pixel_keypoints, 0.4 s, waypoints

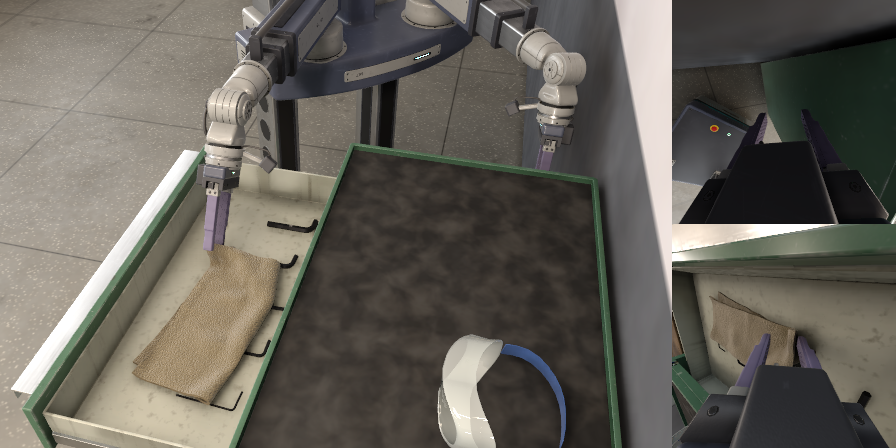R -218 31 1156, -14 98 17, 19 -14 97, 39. L 415 -76 1320, -8 91 41, -22 39 -90, 50. Camera 1687, 0 -74 -67

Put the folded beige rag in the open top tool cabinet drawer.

R364531378330632402346609405 L712359500
